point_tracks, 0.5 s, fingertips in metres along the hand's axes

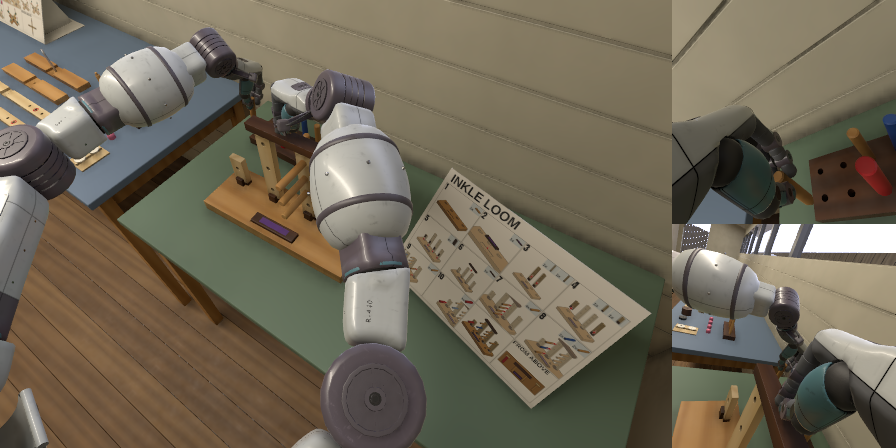R -117 -207 838, -27 40 87, -42 -87 27, 0, tips 18 58 150, 26 67 156, 9 56 79. L -253 -367 1137, -9 53 84, -30 79 -53, 6, tips 22 -46 153, 34 -71 154, 9 -74 154. Base. Camera 1637, -3 -59 -81
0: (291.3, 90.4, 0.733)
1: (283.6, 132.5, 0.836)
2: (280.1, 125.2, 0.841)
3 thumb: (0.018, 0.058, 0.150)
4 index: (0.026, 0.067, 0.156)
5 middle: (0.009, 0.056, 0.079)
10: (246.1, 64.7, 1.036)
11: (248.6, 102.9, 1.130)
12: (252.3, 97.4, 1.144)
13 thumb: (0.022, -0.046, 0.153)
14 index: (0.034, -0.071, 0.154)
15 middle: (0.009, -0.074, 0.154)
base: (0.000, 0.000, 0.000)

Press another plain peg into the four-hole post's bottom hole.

0: (292.3, 97.3, 0.754)
1: (285.0, 137.9, 0.856)
2: (281.7, 130.9, 0.862)
3 thumb: (0.024, 0.078, 0.141)
4 index: (0.030, 0.036, 0.142)
10: (229.6, 86.2, 0.992)
11: (226.8, 118.6, 1.091)
12: (231.8, 115.0, 1.101)
13 thumb: (0.023, -0.061, 0.148)
14 index: (0.032, -0.063, 0.152)
15 middle: (0.008, -0.067, 0.151)
